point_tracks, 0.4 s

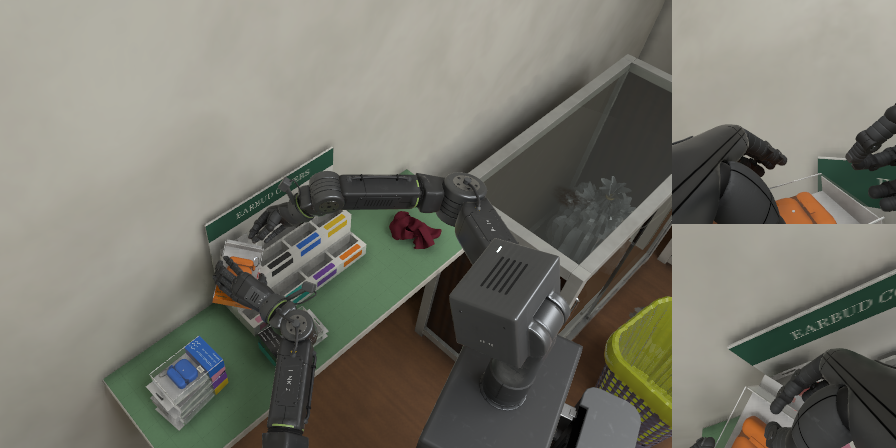R -178 30 1341, -67 74 -2, -33 -28 90, 24, tips 13 30 102, 18 49 104, 4 83 106, -10 83 102, -23 65 91. L -202 96 1324, -35 -38 86, 77 40 49, 81, tips 13 11 103, 17 -81 107, 2 -87 106, -11 -86 103, -24 -90 83. Base. Camera 2207, 3 -65 -76
0: (290.8, 196.4, 1.344)
1: (256.0, 239.8, 1.322)
2: (251.7, 233.8, 1.361)
3: (0.013, 0.030, 0.102)
4: (0.018, 0.049, 0.104)
5: (0.004, 0.083, 0.106)
6: (-0.010, 0.083, 0.102)
7: (-0.023, 0.065, 0.091)
10: (254.5, 294.2, 1.221)
11: (260.8, 275.7, 1.349)
12: (221.3, 258.8, 1.299)
13: (0.013, 0.011, 0.103)
14: (0.017, -0.081, 0.107)
15: (0.002, -0.087, 0.106)
16: (-0.011, -0.086, 0.103)
17: (-0.024, -0.090, 0.083)
base: (0.000, 0.000, 0.000)

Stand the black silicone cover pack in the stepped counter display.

0: (302.8, 190.8, 1.348)
1: (270.9, 236.1, 1.342)
2: (265.9, 227.9, 1.379)
3: (0.013, 0.026, 0.104)
4: (0.018, 0.048, 0.105)
5: (0.004, 0.079, 0.105)
6: (-0.011, 0.078, 0.102)
7: (-0.023, 0.059, 0.091)
10: (257.8, 303.5, 1.173)
11: (269.6, 291.8, 1.303)
12: (229.3, 269.9, 1.266)
13: (0.013, 0.017, 0.100)
14: (0.018, -0.097, 0.100)
15: (0.003, -0.096, 0.102)
16: (-0.011, -0.095, 0.100)
17: (-0.024, -0.098, 0.077)
